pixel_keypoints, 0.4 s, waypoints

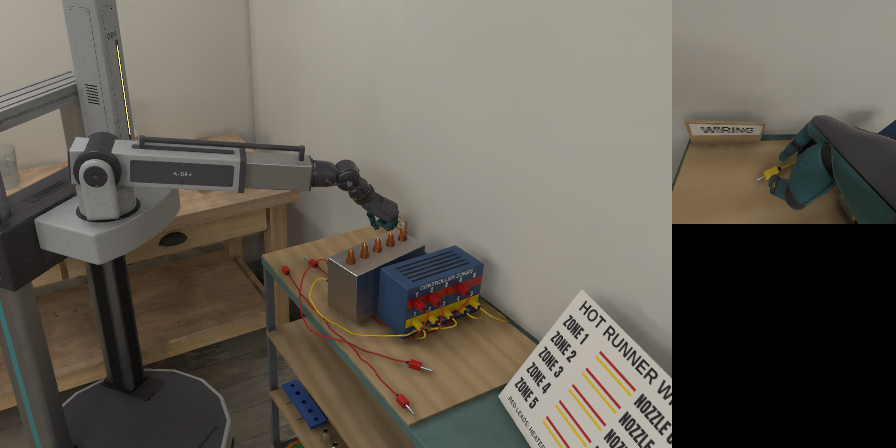R 139 7 1958, -1 70 71, 99 9 -7, 8, tips 15 29 122, 16 66 123, 6 37 87, -9 31 78, -18 32 71. Base. Camera 1884, 1 -88 -48

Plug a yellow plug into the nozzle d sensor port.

R558467509543513503555510511t500499501i500500500m501500500r500500500l500500500 B500500500
